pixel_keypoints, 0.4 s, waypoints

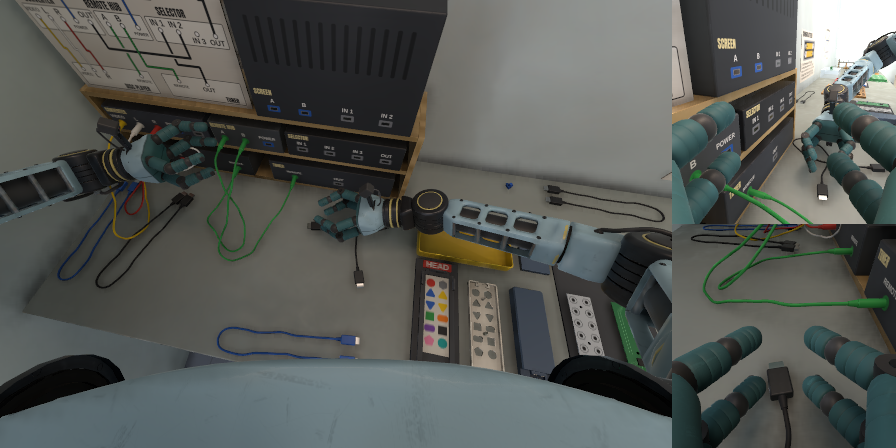R -23 -19 611, -93 2 36, 17 -86 48, 25, tips 19 -21 132, 19 20 131, -19 20 131, -19 -20 131. L -241 -135 502, 98 -18 0, 15 86 -49, 59, tips 19 38 131, 19 -38 131, -19 -38 131, -19 38 131. Base. Head 0 60. Camera 1375, 0 -49 -87

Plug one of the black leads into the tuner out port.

R541472522488497508487476503t500501499i500499499m500500500r500500500 L303406499366411502369367497t500500500i500500500m500500500r500500500 B500500500
